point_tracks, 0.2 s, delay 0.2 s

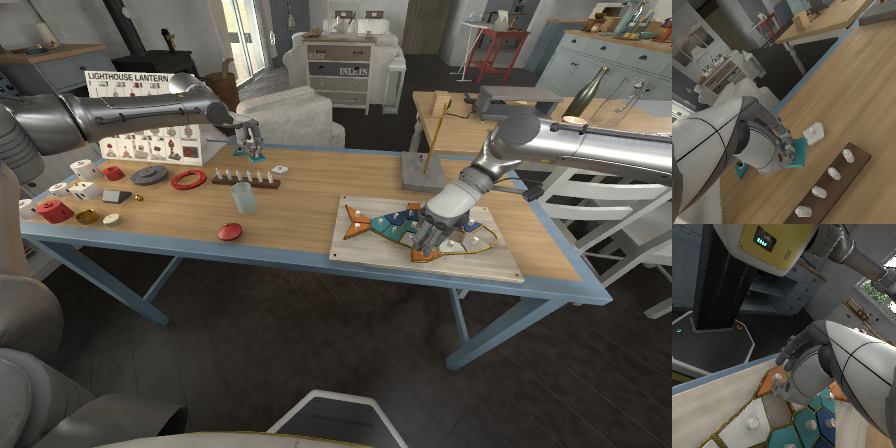R 217 48 511, -9 73 68, -87 27 -41, 28, tips 15 28 134, 26 72 136, 6 72 135, -11 46 65. L -270 -239 742, 4 66 75, -46 68 -58, 0, tips 17 -41 133, 27 -61 136, 6 -52 133, -11 -47 60. Base. Head 7 45. Camera 441, 0 -70 -71
0: (453.8, 202.5, 0.429)
1: (437.3, 241.0, 0.520)
2: (422.8, 247.5, 0.501)
3: (0.015, 0.028, 0.134)
4: (0.026, 0.072, 0.136)
5: (0.006, 0.072, 0.135)
6: (-0.011, 0.046, 0.065)
10: (240.9, 113.7, 0.652)
11: (251.5, 152.4, 0.736)
12: (255.5, 149.5, 0.748)
13: (0.017, -0.041, 0.133)
14: (0.027, -0.061, 0.136)
15: (0.006, -0.052, 0.133)
16: (-0.011, -0.047, 0.060)
base: (0.000, 0.000, 0.000)
head: (0.126, 0.792)

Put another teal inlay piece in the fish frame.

0: (507.1, 194.2, 0.383)
1: (480.9, 236.7, 0.476)
2: (464.0, 245.4, 0.455)
3: (0.014, 0.024, 0.134)
4: (0.026, 0.075, 0.136)
5: (0.006, 0.075, 0.136)
6: (-0.011, 0.044, 0.070)
10: (272.1, 117.4, 0.611)
11: (280.0, 158.4, 0.693)
12: (283.6, 155.2, 0.705)
13: (0.017, -0.052, 0.130)
14: (0.023, -0.051, 0.131)
15: (0.006, -0.050, 0.132)
base: (0.000, 0.000, 0.001)
